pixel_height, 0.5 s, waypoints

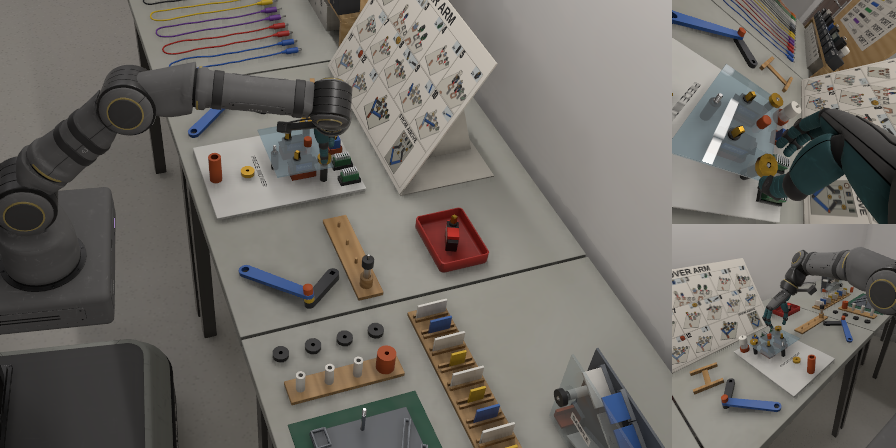R 20 1055 1244, 1 100 0, 6 0 100, 36, tips 13 15 105, 18 64 105, 3 63 105. Camera 1134, 3 71 71, 100 -4 0

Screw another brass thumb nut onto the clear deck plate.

R324156064500486500501t500500500i500501500m500500500
